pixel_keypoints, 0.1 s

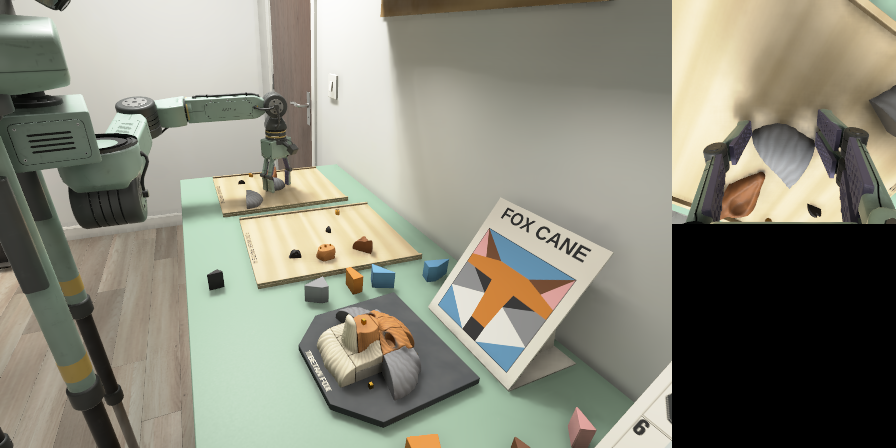R -186 -131 1208, -2 89 45, -63 34 -70, 70. Base. Camera 1311, 2 -89 -45

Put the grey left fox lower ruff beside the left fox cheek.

R440384500451433497432443503 B500500500
